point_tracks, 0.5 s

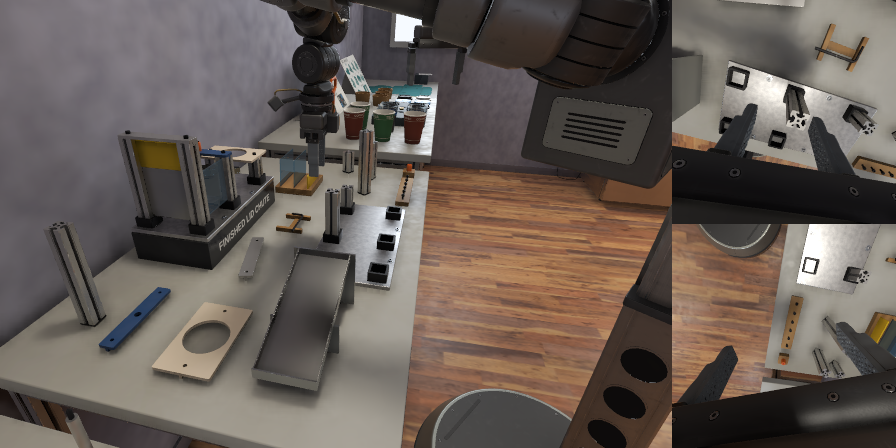R 243 -359 976, -1 88 47, -98 8 -16, 110. L -41 -128 854, -2 88 47, 15 -46 87, 58. Base. Camera 1301, 1 -88 -47
0: (439.0, 24.8, 0.919)
1: (456.8, 78.4, 0.986)
2: (407.6, 79.2, 0.965)
10: (315.7, 108.4, 0.798)
11: (319.4, 158.9, 0.888)
12: (312.4, 170.7, 0.820)
base: (0.000, 0.000, 0.000)

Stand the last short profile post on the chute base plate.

0: (436.3, 25.4, 0.919)
1: (454.6, 78.8, 0.986)
2: (405.2, 79.9, 0.966)
10: (313.4, 109.6, 0.798)
11: (317.6, 160.0, 0.888)
12: (310.4, 171.8, 0.820)
base: (0.080, 0.009, 0.230)
